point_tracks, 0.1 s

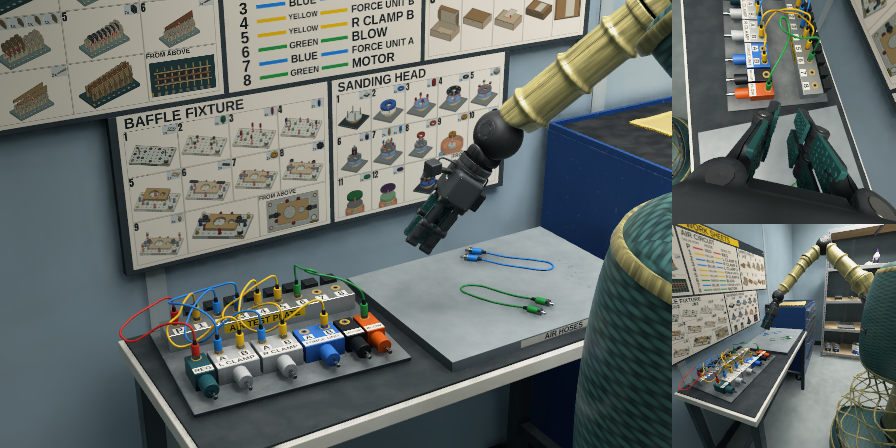R 156 22 1772, -55 77 32, -3 -41 91, 22. Base. Camera 931, -2 -91 -41
0: (459.6, 183.6, 1.733)
1: (421.8, 240.0, 1.753)
2: (419.2, 230.4, 1.791)
base: (0.000, 0.000, 0.000)

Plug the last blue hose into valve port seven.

0: (460.2, 177.5, 1.754)
1: (428.3, 237.0, 1.766)
2: (421.9, 227.7, 1.803)
